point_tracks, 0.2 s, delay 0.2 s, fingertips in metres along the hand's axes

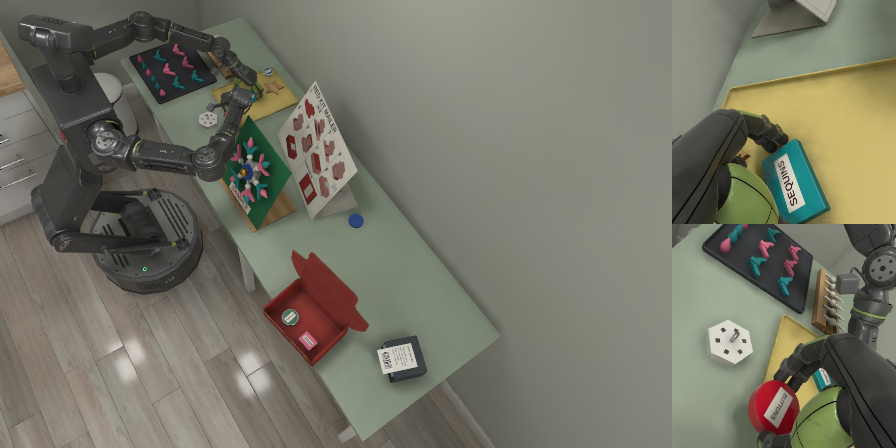R -403 -417 1839, -10 46 88, -43 -82 38, 45, tips 15 16 124, 24 76 125, 6 76 125, -10 43 56, -22 41 51. L -376 -552 2040, -10 47 88, -95 -32 6, 86, tips 14 4 124, 24 -97 125, 6 -97 125, -10 -40 66, -21 -39 59. Base. Camera 2444, 10 -47 -88
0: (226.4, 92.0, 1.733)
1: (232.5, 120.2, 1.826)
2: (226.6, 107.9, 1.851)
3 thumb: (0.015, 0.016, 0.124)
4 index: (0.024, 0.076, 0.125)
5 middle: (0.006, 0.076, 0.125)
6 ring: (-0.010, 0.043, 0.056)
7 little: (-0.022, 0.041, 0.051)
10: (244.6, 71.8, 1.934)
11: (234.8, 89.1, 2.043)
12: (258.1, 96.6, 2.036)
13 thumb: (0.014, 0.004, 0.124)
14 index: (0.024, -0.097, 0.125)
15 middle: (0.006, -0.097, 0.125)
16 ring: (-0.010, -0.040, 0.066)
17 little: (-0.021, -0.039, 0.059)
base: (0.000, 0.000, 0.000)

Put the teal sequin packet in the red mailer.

0: (226.3, 91.9, 1.733)
1: (231.7, 118.8, 1.829)
2: (227.2, 109.2, 1.848)
3 thumb: (0.016, 0.030, 0.122)
4 index: (0.023, 0.069, 0.124)
5 middle: (0.006, 0.068, 0.124)
6 ring: (-0.010, 0.044, 0.056)
7 little: (-0.021, 0.041, 0.051)
10: (244.6, 72.0, 1.934)
11: (236.0, 89.7, 2.043)
12: (257.0, 96.4, 2.037)
13 thumb: (0.015, -0.002, 0.124)
14 index: (0.024, -0.092, 0.125)
15 middle: (0.006, -0.092, 0.125)
